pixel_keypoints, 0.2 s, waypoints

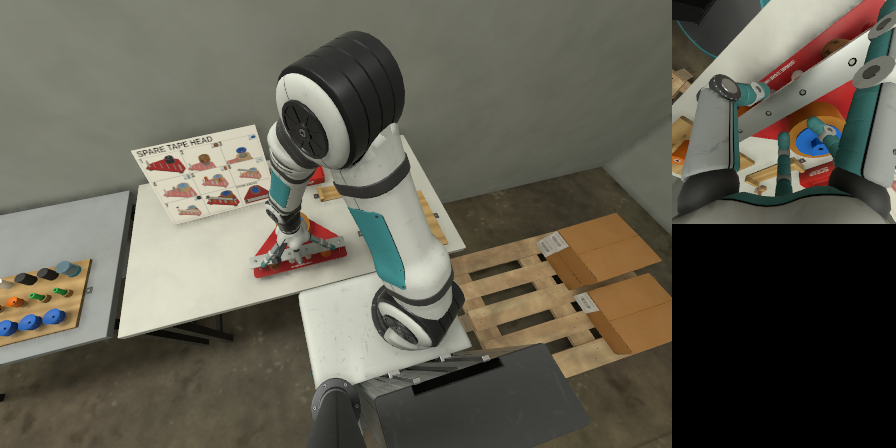R -129 78 848, 1 49 87, -26 -84 47, 63, tips 0 -40 146, 113 -37 129, 23 32 146, -23 32 147, -112 -37 130. Base. Head -15 61. Camera 1776, 0 -49 -87

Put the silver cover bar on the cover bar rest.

R456513526463550526460522520t500504500i500500500m497496500r503496500l499499499 B500500500
